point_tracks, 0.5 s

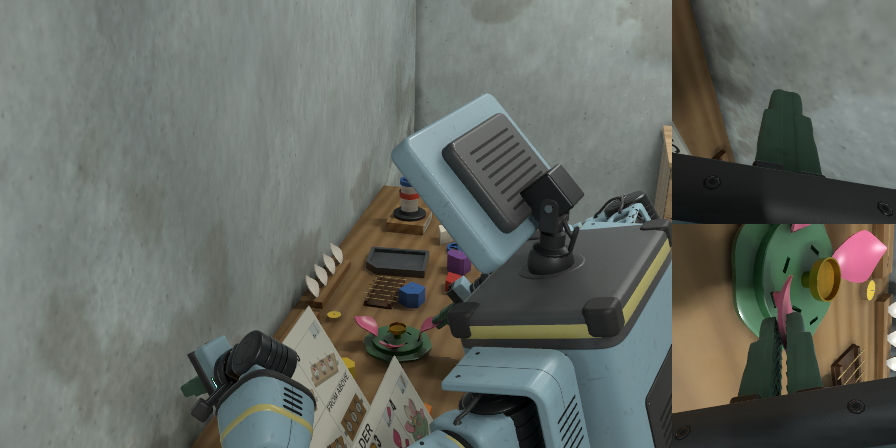R 251 238 1956, -70 56 44, -66 -74 -13, 6. L -234 264 1290, -63 33 70, -47 -88 -1, 0. Base. Camera 1096, -2 -92 -40
0: (476.5, 295.2, 1.903)
1: (441.4, 324.6, 1.957)
2: (434.5, 316.9, 1.954)
10: (230.2, 372.5, 1.206)
11: (186.8, 381.8, 1.290)
12: (192.7, 392.7, 1.290)
base: (0.000, 0.000, 0.000)

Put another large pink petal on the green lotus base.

0: (474.8, 296.8, 1.909)
1: (439.2, 325.1, 1.963)
2: (433.9, 319.2, 1.961)
10: (230.2, 372.5, 1.206)
11: (186.8, 381.8, 1.290)
12: (192.6, 392.7, 1.290)
